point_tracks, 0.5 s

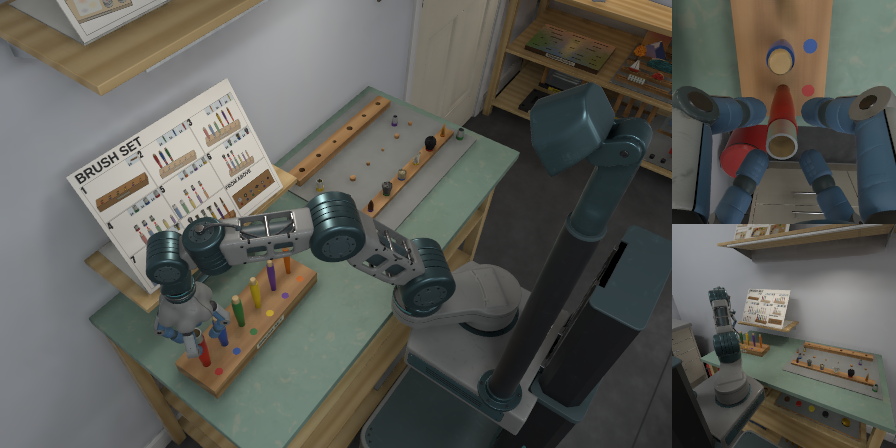R -286 227 1141, 0 65 76, 18 75 -64, 47, tips 0 -33 157, 33 0 157, 0 33 157, -33 0 157. Base. Camera 1184, 0 -65 -76
0: (183.6, 301.8, 1.049)
1: (195.5, 319.5, 1.162)
2: (196.0, 347.8, 1.119)
3: (0.000, -0.033, 0.157)
4: (0.033, 0.000, 0.157)
5: (0.000, 0.033, 0.157)
6: (-0.033, 0.000, 0.157)
base: (0.000, 0.000, 0.000)

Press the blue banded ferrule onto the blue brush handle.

0: (182.2, 298.4, 1.041)
1: (194.3, 316.5, 1.154)
2: (194.8, 344.9, 1.111)
